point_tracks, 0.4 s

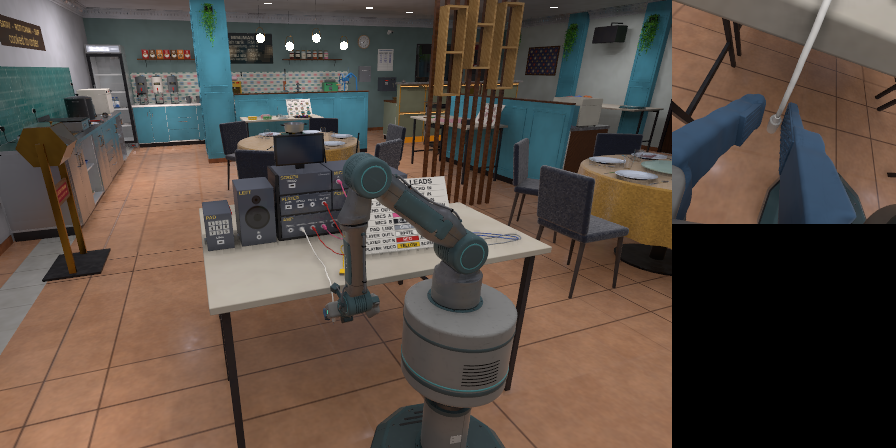R -1 310 1412, -25 34 91, 95 -12 30, 22. Base. Camera 1511, -1 -93 -36
0: (343.8, 307.0, 1.303)
1: (328.9, 313.3, 1.406)
2: (340.2, 311.0, 1.418)
base: (0.000, 0.000, 0.000)

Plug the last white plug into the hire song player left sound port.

0: (342.5, 307.1, 1.307)
1: (328.1, 313.3, 1.410)
2: (338.6, 311.2, 1.421)
